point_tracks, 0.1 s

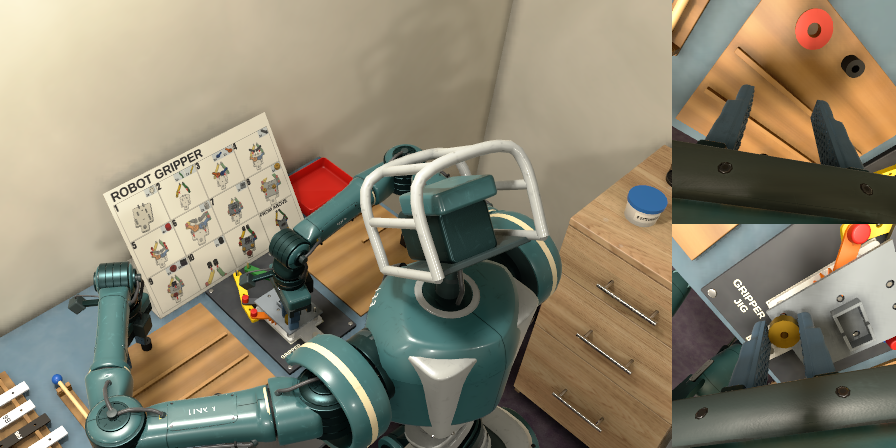R -94 194 1654, -3 71 71, -42 -65 63, 26. L -389 244 1540, -3 71 71, 30 -67 68, 52. Base. Camera 1386, 3 -70 -71
0: (288.8, 278.5, 1.569)
1: (293.5, 325.0, 1.639)
2: (285.1, 308.9, 1.668)
10: (122.6, 310.9, 1.456)
11: (141.0, 335.8, 1.565)
12: (123.3, 365.1, 1.516)
base: (0.000, 0.000, 0.000)

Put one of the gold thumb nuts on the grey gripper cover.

0: (289.3, 281.7, 1.572)
1: (292.4, 325.5, 1.647)
2: (286.2, 313.6, 1.668)
10: (122.6, 310.9, 1.456)
11: (141.0, 335.9, 1.565)
12: (123.3, 365.1, 1.516)
